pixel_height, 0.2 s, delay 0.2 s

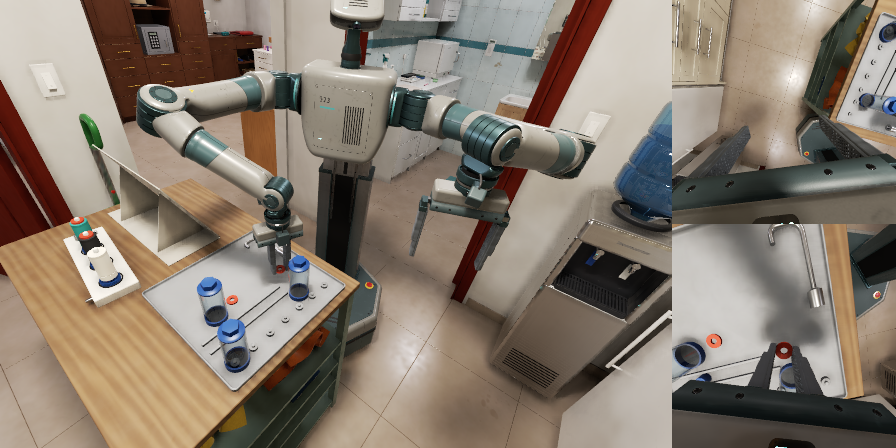R -118 667 662, 0 100 1, 88 0 48, 29. L 269 430 489, 0 100 0, -97 0 24, 128. Base. Camera 727, 5 60 80, 100 -8 0

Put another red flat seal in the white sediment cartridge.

R275264073500500500495 L444255297500500500500 B500500500
